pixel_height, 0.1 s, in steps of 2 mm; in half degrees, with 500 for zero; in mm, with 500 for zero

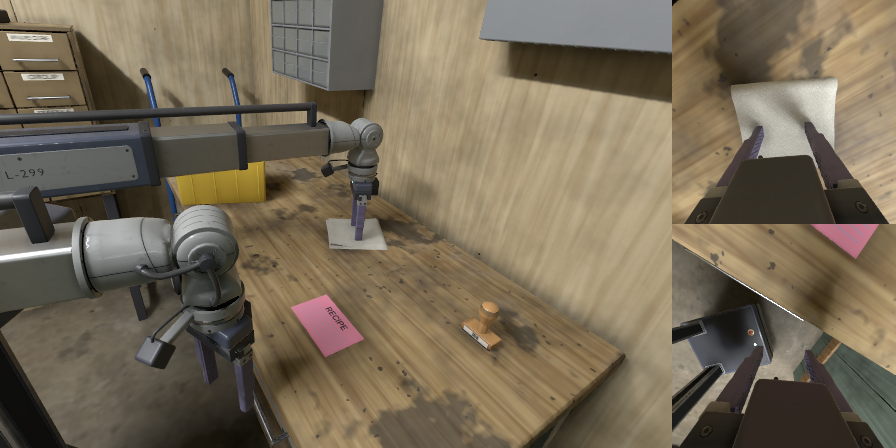R -123 440 308, 0 100 0, 84 0 -55, 60. L 78 441 762, 0 100 0, 9 0 -100, 60. Camera 1356, 3 49 87, 100 -6 0

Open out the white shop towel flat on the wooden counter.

R227386458 L356227458500499501500
